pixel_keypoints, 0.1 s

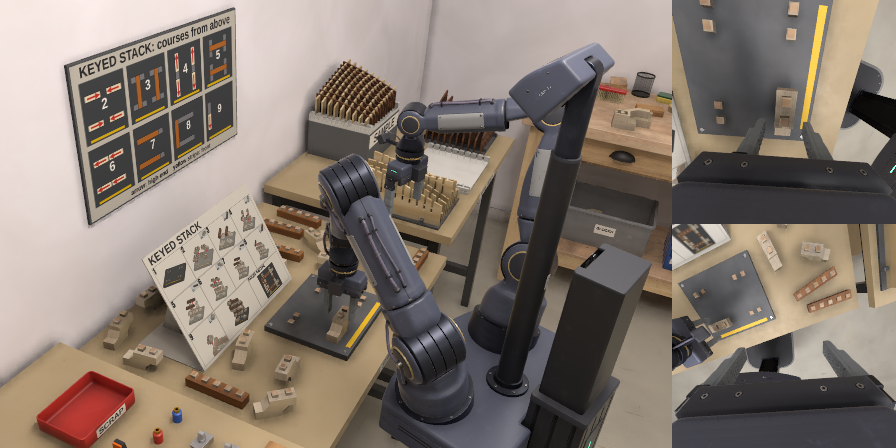R 168 -54 1679, -6 86 51, 66 -35 66, 110. L 10 212 1624, -6 86 51, 90 27 -34, 52. Base. Camera 1105, 6 -85 -52

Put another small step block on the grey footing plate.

R571402500550479500580454500 L504556491515624491488610491
